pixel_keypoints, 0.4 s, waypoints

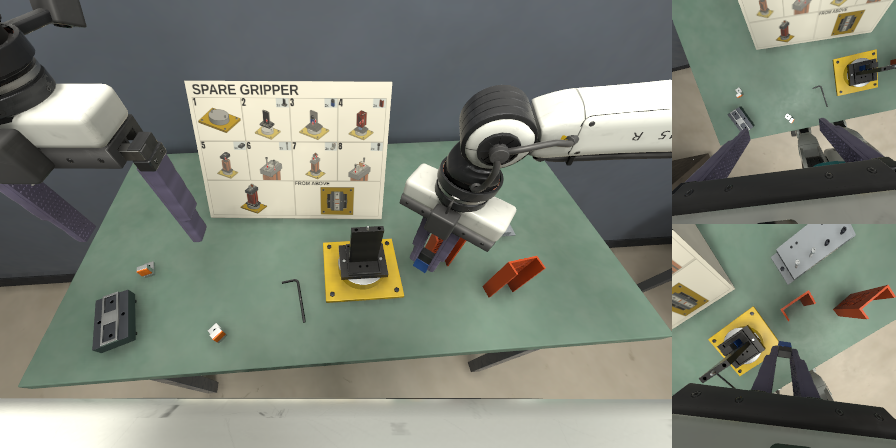R 154 58 481, 0 58 81, 78 51 -36, 23. L -237 6 336, 0 58 81, 100 0 0, 128. Base. Head 0 54. Camera 1355, 0 -58 -81

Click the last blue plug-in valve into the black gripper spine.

R562494498544554484555557513 L223387500364506500242505500 B500500500 E500500
